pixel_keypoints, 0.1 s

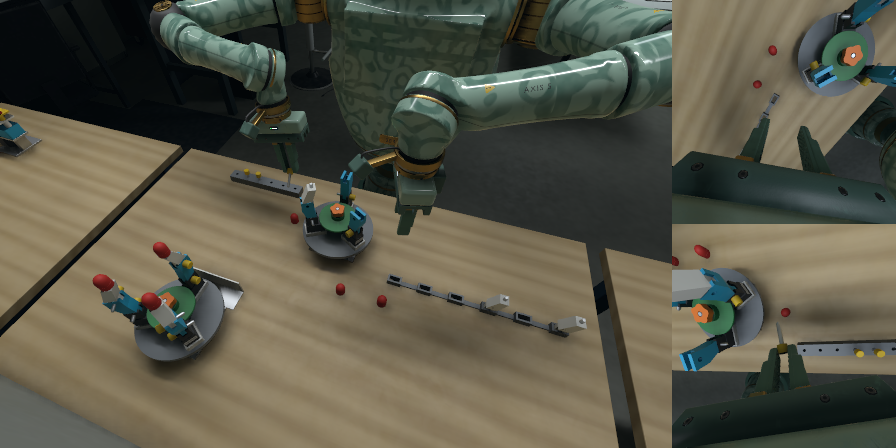R -105 -132 709, 14 72 68, -97 -6 25, 12. L 117 -11 547, 1 62 79, 4 -79 62, 40. Base. Camera 615, -2 -62 -79

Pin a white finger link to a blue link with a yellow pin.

R447339517465420477456423469 L617444493597496494599537494 B500500500
